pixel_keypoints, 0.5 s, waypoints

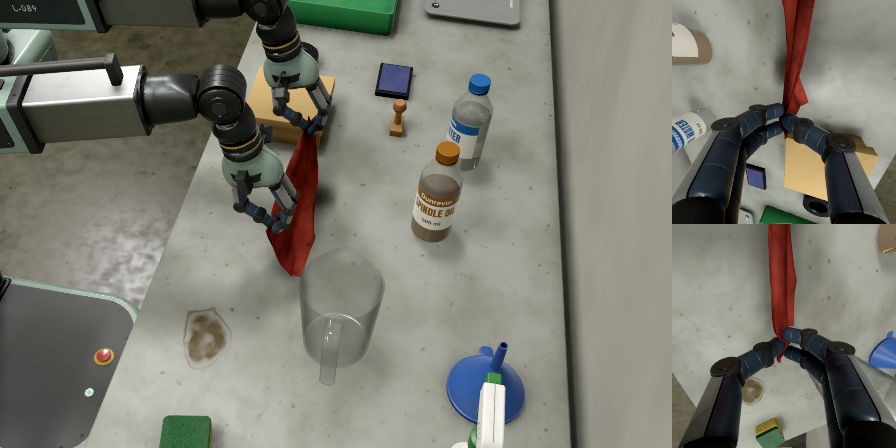R -97 -5 1178, 22 68 70, 96 -2 -29, 0, tips 0 -7 143, 12 7 145, -12 6 145. L -47 -170 1299, 22 68 70, -96 2 29, 0, tips 0 6 143, 12 -8 145, -12 -8 146. Camera 991, 6 -66 -75

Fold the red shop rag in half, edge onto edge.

R410409500428495500440494500t500505498i500496499m500496498 L450259494462347495476345494t500494498i500504498m500505498
